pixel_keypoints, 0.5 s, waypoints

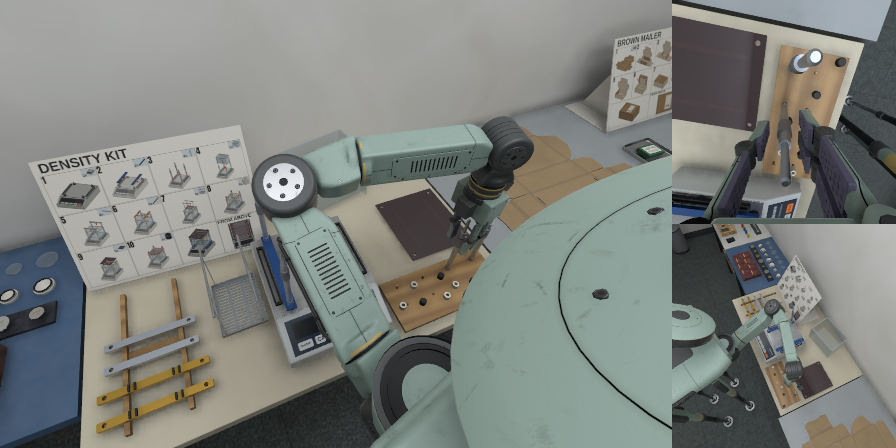R 272 29 757, -1 65 76, 54 64 -54, 34. Base. Camera 1542, 1 -65 -76

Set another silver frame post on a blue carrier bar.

R640465508618517495625526519 B500500500
